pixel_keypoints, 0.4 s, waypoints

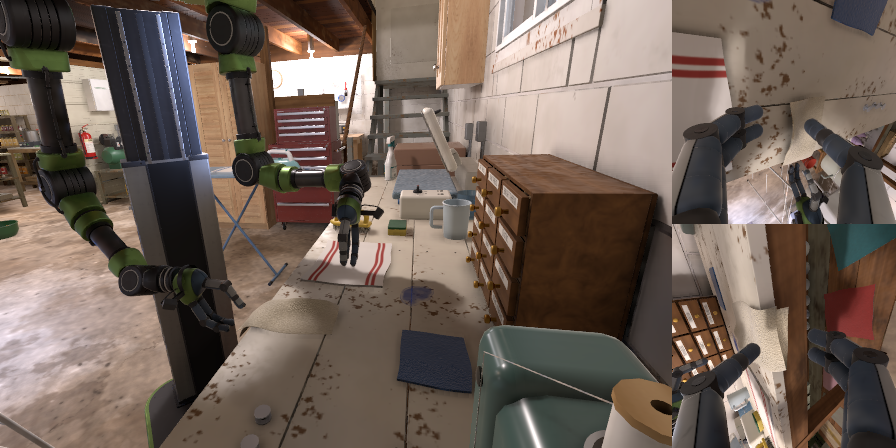R -238 206 793, 83 56 -1, -52 76 39, 52, tips 0 -35 145, 12 34 147, -12 34 147. L 25 83 830, -6 99 -15, -22 -16 -96, 45, tips 0 31 146, 12 -31 147, -12 -31 146. Camera 1278, -5 -95 -31

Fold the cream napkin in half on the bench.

R356590500405616498392650502t500499500i500500501m500500500 L511480496506552502510554488t500491500i500508500m500508500
